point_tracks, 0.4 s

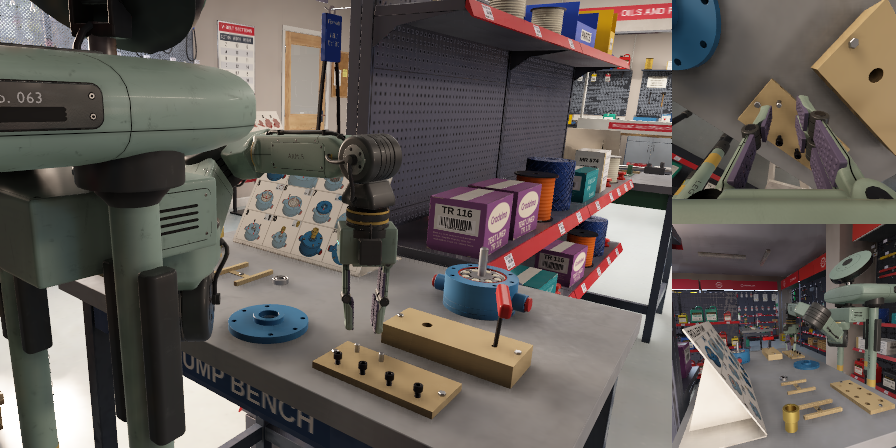R 42 143 811, -3 97 25, 100 1 9, 30. Base. Camera 399, 3 -97 -24
0: (365.5, 241.3, 0.781)
1: (346.1, 315.9, 0.808)
2: (378.0, 315.7, 0.813)
base: (0.000, 0.000, 0.000)

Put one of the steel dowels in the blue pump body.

0: (360.7, 250.8, 0.775)
1: (340.3, 325.9, 0.802)
2: (374.4, 325.7, 0.806)
